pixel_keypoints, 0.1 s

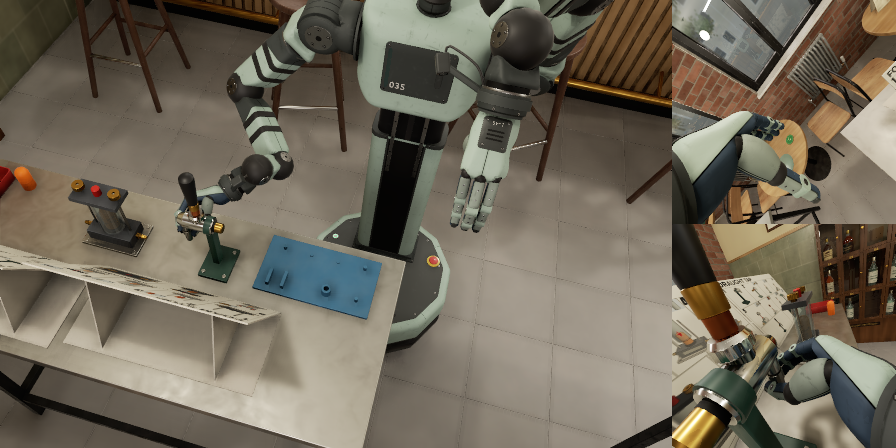R -325 12 1216, -31 94 -16, -95 -29 15, 18, tips 13 24 105, 20 54 106, 6 54 105, -8 33 56. L 172 -42 737, -4 57 82, 27 -79 56, 81, tips 13 10 103, 18 -89 104, 3 -89 105, -11 -90 102. Base. Camera 1126, 4 -57 -82

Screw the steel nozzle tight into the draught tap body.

R371432500357508501348504499t500501500i500497500m500497500r500500500 L650357500 B500500500
